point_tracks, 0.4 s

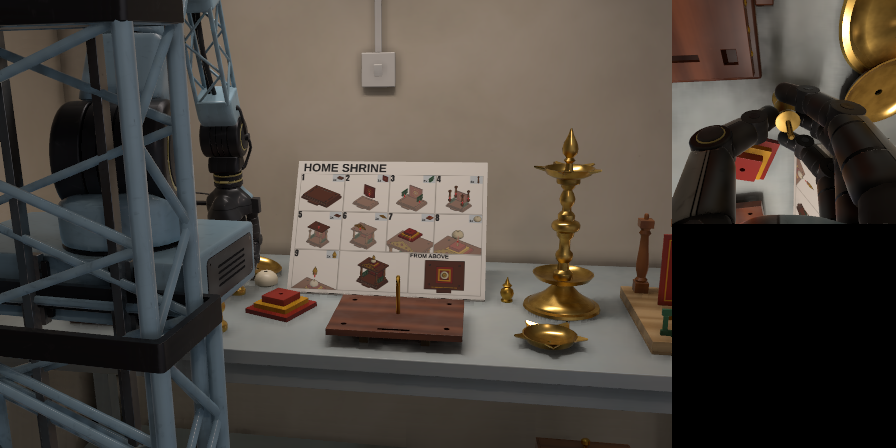R -213 87 1519, 4 94 33, 26 -32 91, 14, tips 0 -17 175, 30 -1 175, 0 21 178, -30 4 176. Camera 521, -2 -97 -25
0: (230.4, 210.2, 1.480)
1: (232.4, 266.6, 1.504)
2: (238.6, 260.6, 1.535)
3: (0.000, -0.017, 0.175)
4: (0.030, -0.001, 0.175)
5: (0.000, 0.021, 0.178)
6: (-0.030, 0.004, 0.176)

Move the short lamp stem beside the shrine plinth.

0: (229.8, 211.4, 1.478)
1: (233.7, 266.2, 1.510)
2: (237.3, 262.5, 1.528)
3: (0.000, -0.010, 0.173)
4: (0.030, -0.001, 0.176)
5: (0.000, 0.008, 0.174)
